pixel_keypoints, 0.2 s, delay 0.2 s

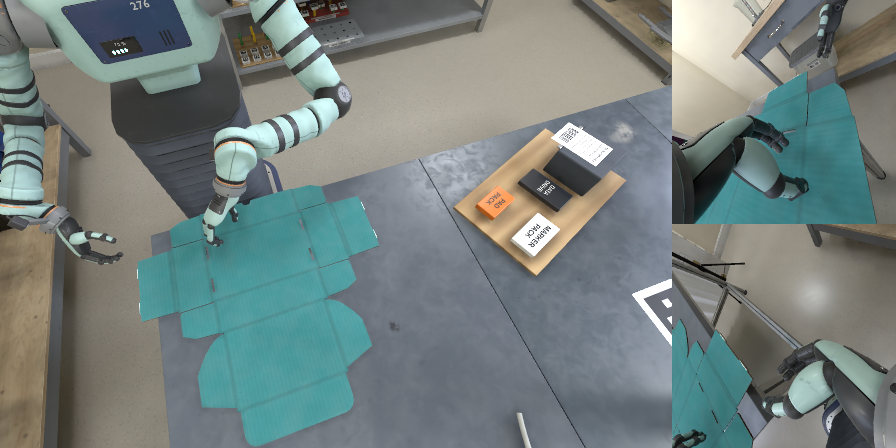R -505 57 783, 99 12 7, -14 82 56, 34, tips 13 16 104, 18 63 105, 4 63 106. L -251 11 788, 2 48 88, 52 -76 40, 48, tips 12 -9 104, 17 -69 105, 3 -70 105. Base. Camera 1483, -2 -47 -88

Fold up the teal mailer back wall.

R229548504277544491286560499t500500500i500499500m500500500 L371464500400487502379525498t500500500i500500500m500500500 B500500500
